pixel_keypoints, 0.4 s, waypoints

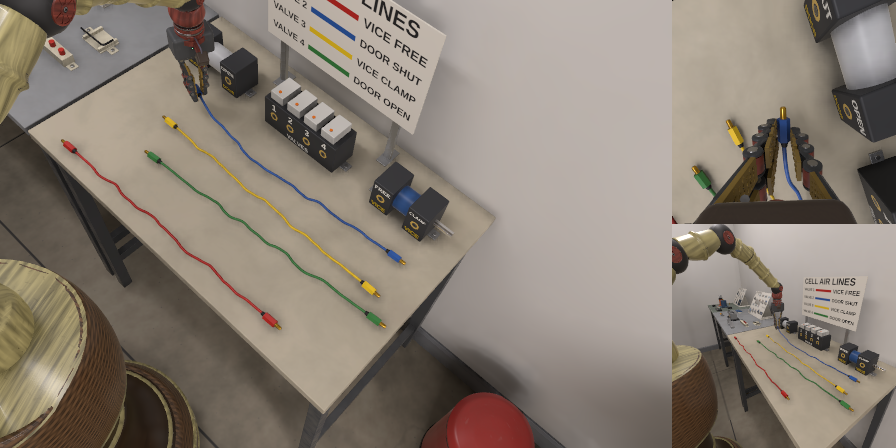R -336 -329 1380, -11 51 85, 87 -36 33, 15. Base. Camera 1115, 10 -51 -85

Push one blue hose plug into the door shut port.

R343215504344274507353274500
